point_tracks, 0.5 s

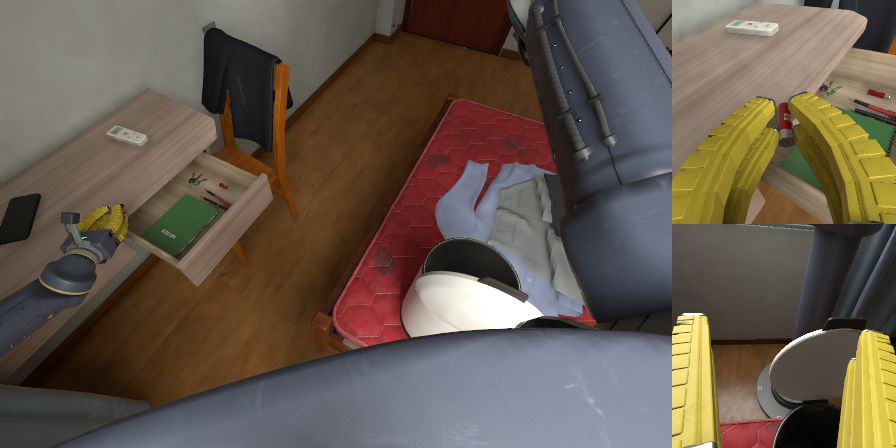R 433 46 458, -59 78 -23, -80 -50 34, 110. L -591 -34 813, -10 -67 73, 99 -9 6, 10. Camera 848, 0 -55 -84
0: (651.1, 193.3, 0.485)
1: (674.1, 278.0, 0.436)
2: (577.2, 231.6, 0.480)
10: (91.3, 242.8, 0.725)
11: (118.9, 209.9, 0.814)
12: (107.2, 210.9, 0.813)

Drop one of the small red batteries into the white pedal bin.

0: (651.2, 193.3, 0.485)
1: (674.2, 278.1, 0.436)
2: (577.3, 231.5, 0.480)
10: (139.9, 220.1, 0.755)
11: (163.7, 198.6, 0.859)
12: (154.0, 199.6, 0.857)
